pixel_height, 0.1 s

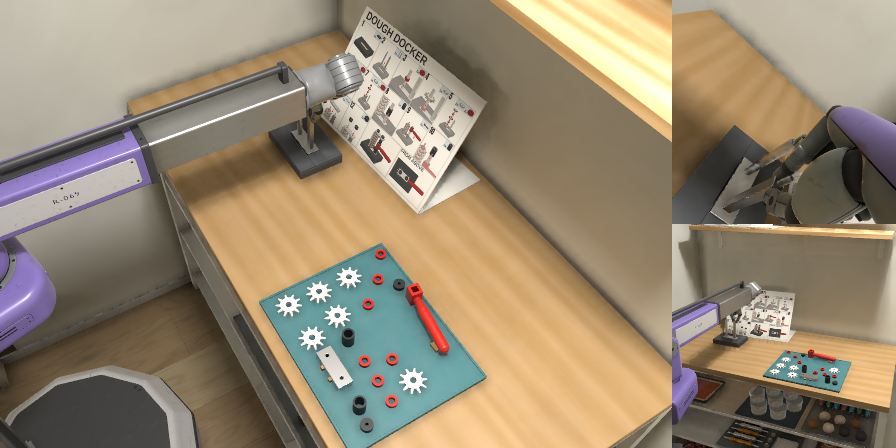R -55 1032 1158, -1 100 6, -51 -6 86, 0, tips 16 37 122, 16 58 121, 7 33 70, -8 28 64, -17 31 56. Base. Camera 1172, 0 78 63, 100 0 0

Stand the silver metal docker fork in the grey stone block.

R310114140498500499500t502519492i502487495m500500500r500500499l501500501
